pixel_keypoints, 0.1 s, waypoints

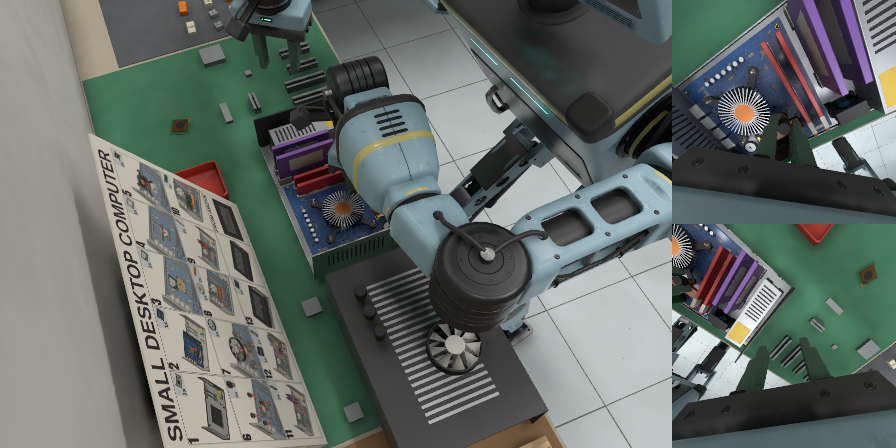R -93 -265 960, 3 51 86, -96 -21 16, 43. L 33 -76 958, 2 51 86, 38 -80 47, 17. Base. Camera 1641, -2 -51 -86

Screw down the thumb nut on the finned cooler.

R435167500461264500425253500 L519357500526421497512436504 B500500500
